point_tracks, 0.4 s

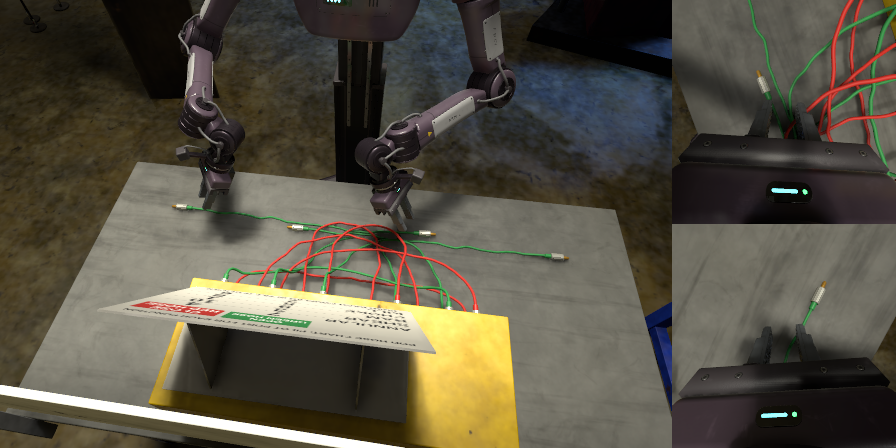R -340 -64 1081, -44 65 62, -40 -76 51, 31. L 174 -9 1040, 44 69 58, -53 72 -45, 31. Base. Camera 956, -1 -54 -84
0: (216.3, 164.3, 1.006)
1: (206.7, 205.6, 1.068)
2: (201.9, 191.1, 1.094)
10: (387.0, 184.0, 0.970)
11: (399.8, 227.0, 1.028)
12: (409.0, 212.3, 1.051)
base: (0.000, 0.000, 0.000)

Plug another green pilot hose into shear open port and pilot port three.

0: (196.4, 161.5, 1.034)
1: (186.6, 199.2, 1.101)
2: (185.8, 184.4, 1.129)
10: (387.2, 183.1, 0.987)
11: (401.8, 223.4, 1.049)
12: (408.1, 208.0, 1.075)
